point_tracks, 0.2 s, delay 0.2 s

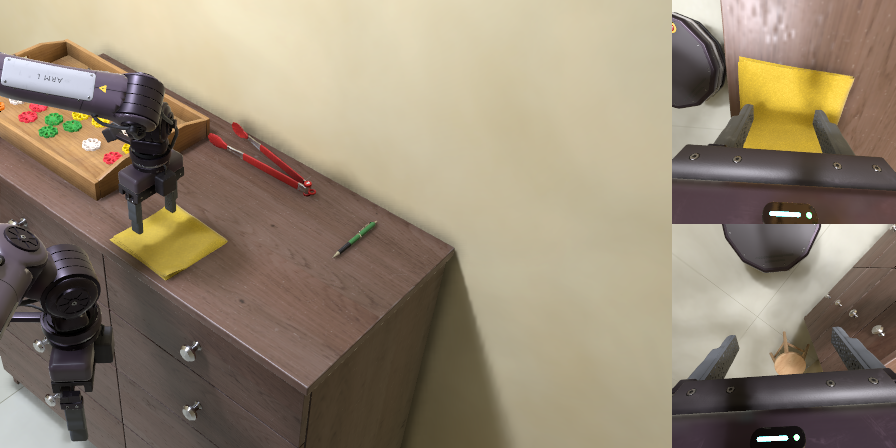R -330 221 1109, -9 75 65, -13 -66 74, 110. L -328 -15 1536, -9 75 66, 60 -48 64, 70. Camera 1079, 9 -75 -65
0: (72.4, 331.2, 1.031)
1: (77.5, 434.7, 1.061)
2: (86.7, 354.2, 1.157)
10: (150.0, 161.8, 1.457)
11: (171.4, 202.9, 1.565)
12: (134.4, 226.7, 1.507)

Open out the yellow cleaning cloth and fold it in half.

0: (71.8, 331.2, 1.031)
1: (77.0, 434.7, 1.061)
2: (86.3, 354.1, 1.157)
10: (113.3, 163.3, 1.442)
11: (128.0, 211.0, 1.535)
12: (108.1, 223.2, 1.505)
